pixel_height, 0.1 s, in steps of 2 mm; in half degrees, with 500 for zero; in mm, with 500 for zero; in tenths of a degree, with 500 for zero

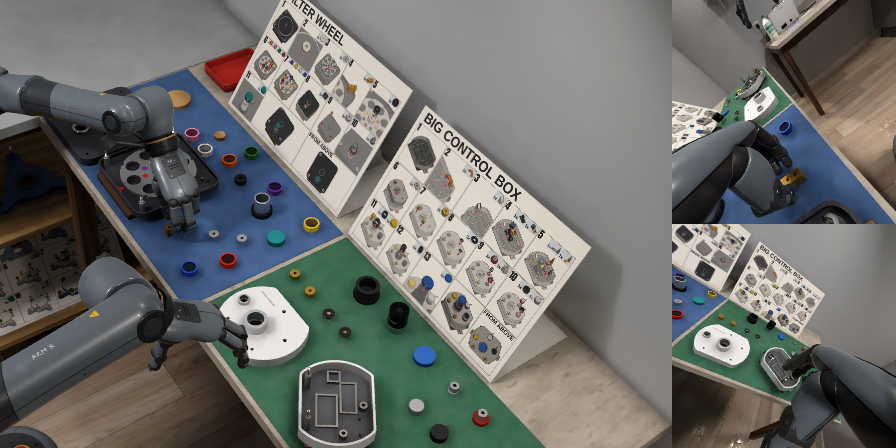R -115 1107 810, 0 100 0, 94 0 35, 96, tips 17 -13 122, 29 106 123, 6 107 125, -18 107 121. L -210 1285 1252, 0 100 0, -59 0 81, 22, tips 16 -28 123, 25 -66 125, 6 -66 125, -13 -40 67. Base. Camera 2180, 6 71 70, 100 -8 0

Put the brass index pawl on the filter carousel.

R195352537 L172221444500500500501t500500500i500500500m500500500r500500500 B500500500
